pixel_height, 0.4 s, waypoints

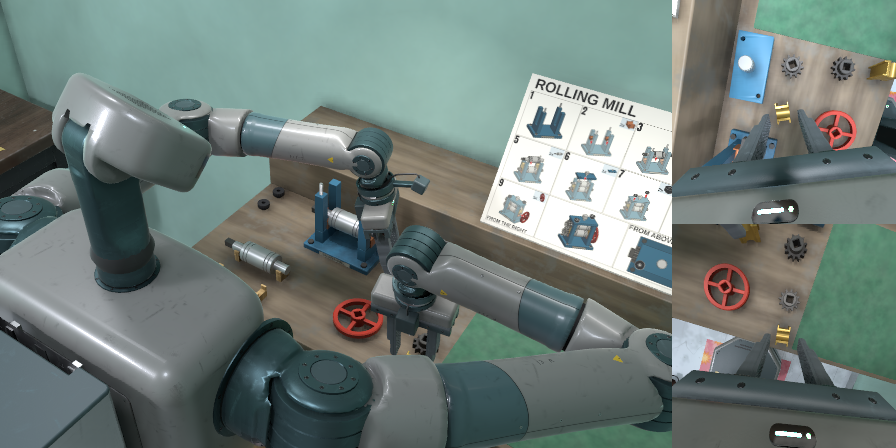R 141 929 786, 7 98 16, 91 0 -41, 51. L 123 943 1017, 22 97 -5, -20 0 -98, 51. Base. Camera 1008, 1 64 77, 100 -1 0

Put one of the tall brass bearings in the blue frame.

R412351079 L396275036500499500500 B500500500
